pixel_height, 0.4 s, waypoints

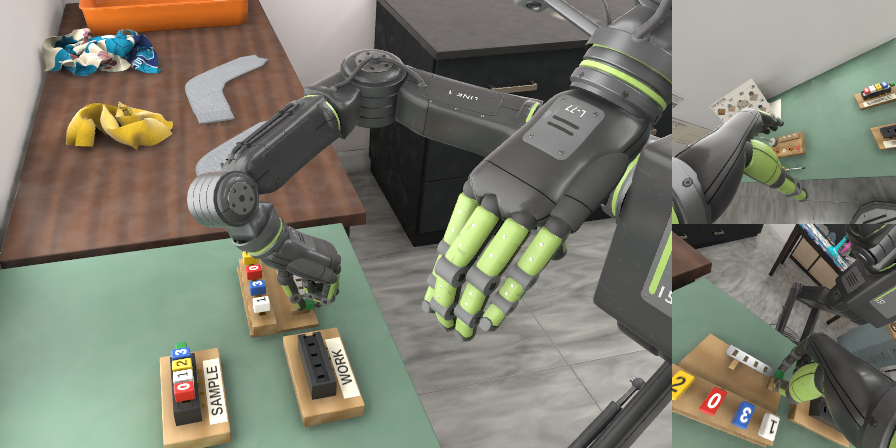R -28 619 673, 0 100 0, 97 0 24, 1, tips 15 35 124, 16 58 125, 6 44 71, -10 40 62, -21 39 56. L 125 305 364, 0 100 0, 83 0 56, 96, tips 15 12 123, 21 -106 124, 4 -106 125, -13 -107 122, -28 -104 102. Base. Camera 649, 1 59 81, 100 -1 0

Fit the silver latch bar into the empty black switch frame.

R309300031500500500499t501511497i501490497m500500495r500500495l500501497 L500272344500500500500 B500500500
